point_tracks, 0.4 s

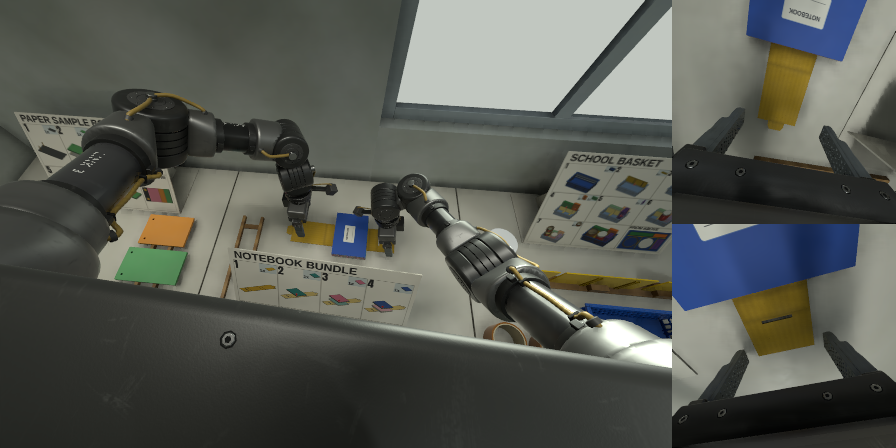R 170 45 875, 23 48 85, 14 -88 46, 96. L -95 -19 820, 0 47 88, -12 88 -46, 96. Base. Head 9 62. Camera 822, 0 -47 -88
0: (386.3, 218.3, 0.773)
1: (388.0, 254.3, 0.848)
2: (389.7, 221.1, 0.901)
10: (298.3, 194.1, 0.713)
11: (299.6, 234.3, 0.793)
12: (306.3, 200.2, 0.846)
base: (0.000, 0.000, 0.000)
head: (0.149, 1.081)

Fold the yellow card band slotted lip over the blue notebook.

0: (396.4, 220.9, 0.779)
1: (389.2, 255.8, 0.857)
2: (390.9, 223.0, 0.911)
10: (286.5, 193.2, 0.718)
11: (288.8, 233.3, 0.797)
12: (296.4, 199.5, 0.851)
